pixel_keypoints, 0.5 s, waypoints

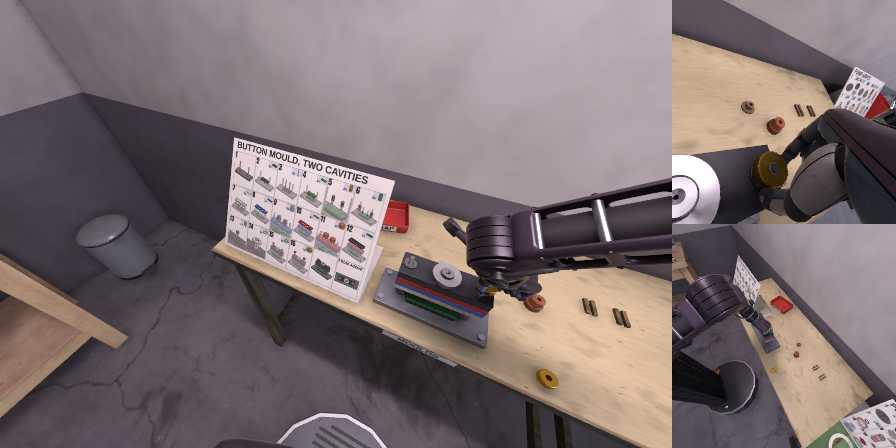R 289 122 458, 1 70 72, 96 -20 18, 16, tips 14 20 104, 12 59 105, 6 38 53, -8 36 47, -18 35 43. Base. Camera 563, 0 -69 -72

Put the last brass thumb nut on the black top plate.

R687535503642599501663590505t500491500i501508500m500499508r500499505l500498505
